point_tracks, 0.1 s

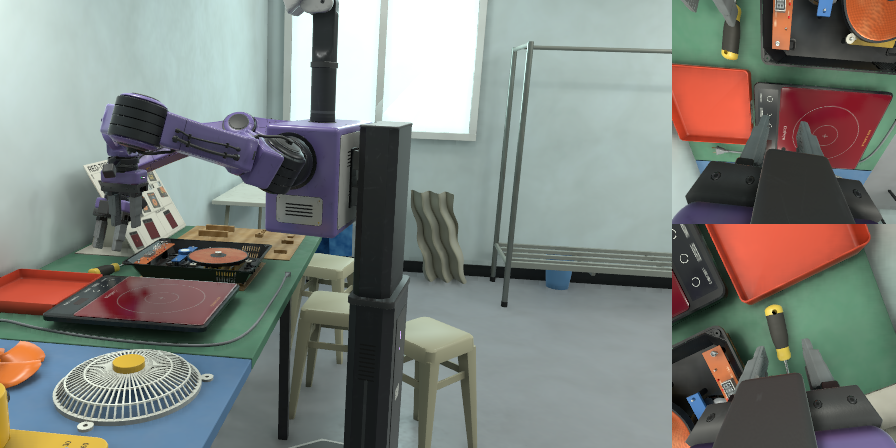R -609 57 1635, -15 98 -11, -94 -11 33, 50. L -497 -7 1453, -4 98 21, 98 8 -20, 41. Base. Camera 510, 4 -97 -22
0: (115.2, 200.3, 1.648)
1: (117.3, 246.0, 1.624)
2: (95.9, 242.8, 1.647)
10: (123.0, 169.8, 1.428)
11: (136.6, 221.2, 1.447)
12: (113.4, 219.2, 1.459)
base: (0.000, 0.000, 0.000)

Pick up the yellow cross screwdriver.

0: (116.4, 207.4, 1.651)
1: (117.5, 252.9, 1.628)
2: (98.6, 250.1, 1.648)
